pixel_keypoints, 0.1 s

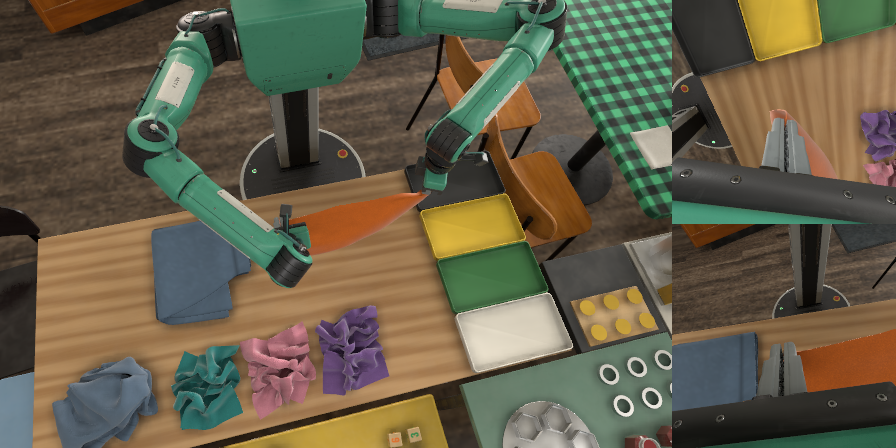R -135 -4 1099, -20 -41 89, 97 -21 13, 2. L 228 -89 1146, -3 41 91, -19 89 -41, 2. Base. Camera 1293, 3 -41 -91

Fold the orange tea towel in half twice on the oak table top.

R446517451438484456445482456 L606391454593440457594424460 B500500500
